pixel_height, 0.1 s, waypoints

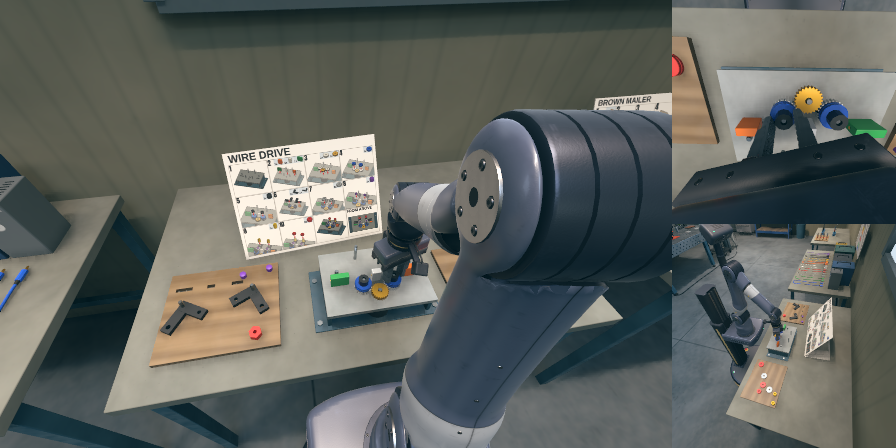R 135 562 382, 0 100 0, -89 0 -46, 29. Base. Head -10 46. Camera 677, 0 72 70, 100 0 0

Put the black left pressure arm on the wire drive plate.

R391268133 B500500500 E498500
